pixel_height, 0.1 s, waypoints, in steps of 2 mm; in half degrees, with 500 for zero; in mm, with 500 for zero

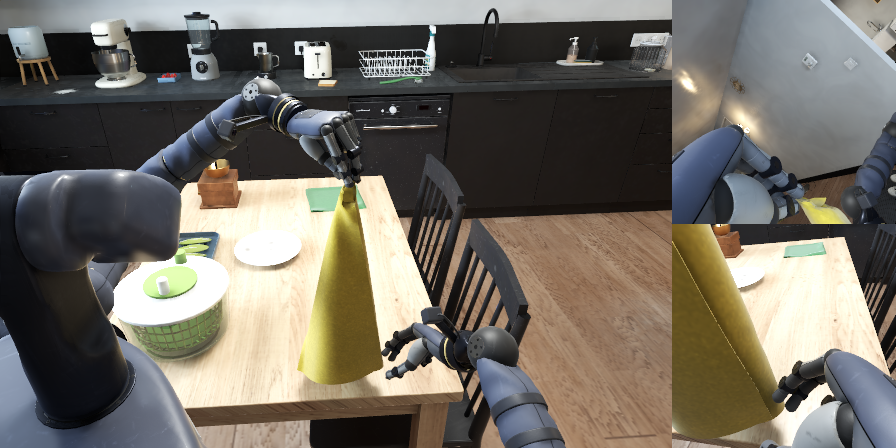R 94 638 605, -67 74 2, 7 4 100, 34, tips 15 22 124, 24 72 125, 6 71 125, -10 40 67, -21 39 60. L 18 280 646, 54 77 -34, -50 62 60, 0, tips 14 -41 125, 24 -49 125, 5 -47 126, -10 -43 56, -22 -41 51. Camera 1488, -1 49 87, 100 1 0

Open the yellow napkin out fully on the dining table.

R380365424500500500501t500500500i500500500m500499500r500500500l500500500 L349176605t503483494i497508497m500507496r500501500l501502502
